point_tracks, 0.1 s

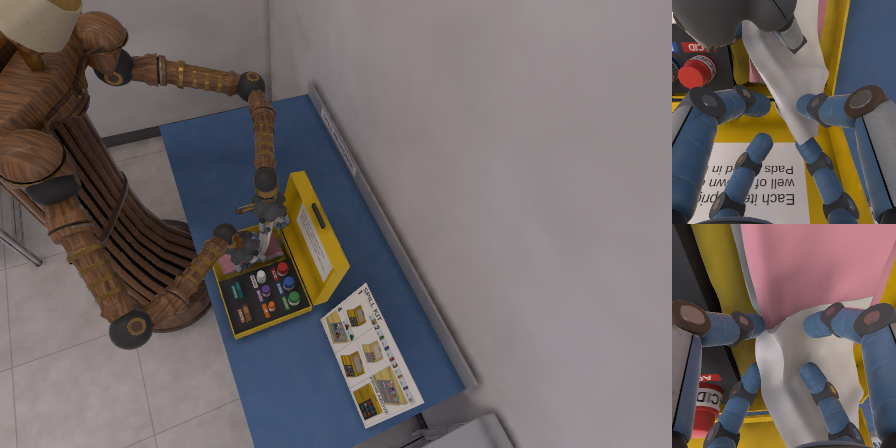R -343 128 1643, 13 32 94, 37 -89 26, 56, tips 0 -38 177, 38 0 177, 0 38 177, -38 0 177. L -249 -7 1550, -8 48 87, -93 -36 11, 41, tips 0 30 179, 31 0 179, 0 -30 179, -31 0 179. Base. Camera 2392, 11 -49 -86
0: (240.8, 246.4, 1.531)
1: (247.1, 262.9, 1.633)
2: (255.0, 245.8, 1.653)
3: (0.000, -0.038, 0.177)
4: (0.038, 0.000, 0.177)
5: (0.000, 0.038, 0.177)
6: (-0.038, 0.000, 0.177)
10: (268.3, 205.0, 1.445)
11: (263.2, 218.3, 1.553)
12: (277.5, 223.9, 1.546)
13: (0.000, 0.030, 0.179)
14: (0.031, 0.000, 0.179)
15: (0.000, -0.030, 0.179)
16: (-0.031, 0.000, 0.179)
base: (0.000, 0.000, 0.000)

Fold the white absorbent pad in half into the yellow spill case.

0: (241.8, 244.8, 1.533)
1: (249.2, 258.8, 1.638)
2: (254.7, 246.8, 1.652)
3: (0.000, -0.029, 0.174)
4: (0.025, 0.000, 0.172)
5: (0.000, 0.025, 0.172)
6: (-0.025, 0.000, 0.172)
10: (268.2, 205.0, 1.445)
11: (263.1, 218.3, 1.553)
12: (277.5, 224.0, 1.546)
13: (0.000, 0.031, 0.179)
14: (0.030, 0.000, 0.179)
16: (-0.030, 0.000, 0.179)
